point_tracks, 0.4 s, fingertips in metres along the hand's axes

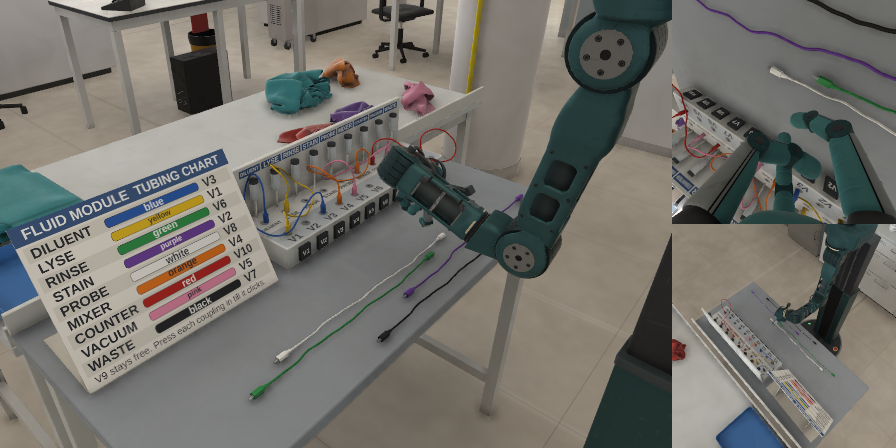R 190 -27 1234, 9 51 85, -77 58 -27, 27, tips 0 30 107, 15 9 152, -16 9 153. Base. Camera 1625, 0 -84 -54
0: (422.9, 179.7, 1.131)
1: (427.8, 204.8, 1.240)
2: (412.5, 217.1, 1.228)
3 thumb: (0.000, 0.030, 0.107)
4 index: (0.015, 0.009, 0.152)
5 middle: (-0.016, 0.009, 0.153)
base: (0.000, 0.000, 0.000)

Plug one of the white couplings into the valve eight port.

0: (417.4, 194.2, 1.155)
1: (434.3, 211.7, 1.259)
2: (422.4, 227.9, 1.251)
3 thumb: (0.000, 0.030, 0.106)
4 index: (0.016, 0.009, 0.152)
